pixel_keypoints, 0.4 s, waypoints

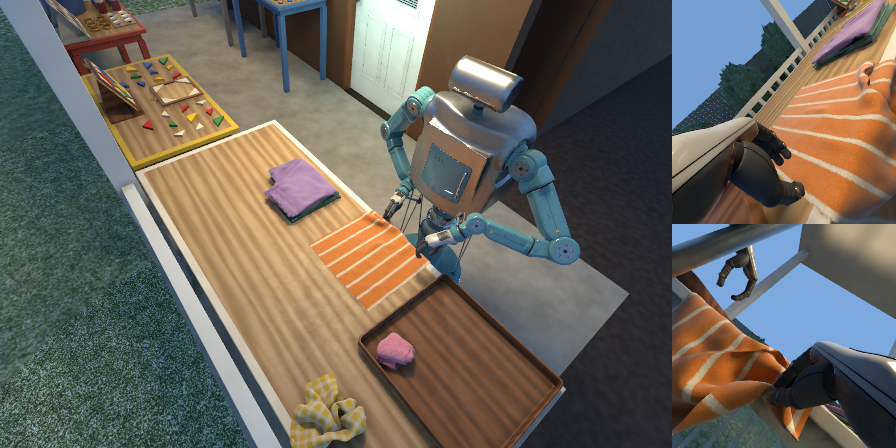R 237 -26 1590, -48 88 6, -33 -12 -94, 0, tips 15 41 126, 20 57 126, 4 56 126. L 345 113 1344, -23 65 73, 95 0 31, 36, tips 15 -21 125, 21 -72 125, 4 -73 125. Base. Camera 1970, 4 -64 -77

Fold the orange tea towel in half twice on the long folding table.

R563456502552491513550489491t500479499i501517500m500518499 L601513500593542499582542501t500500500i500500500m500500500 B500500500
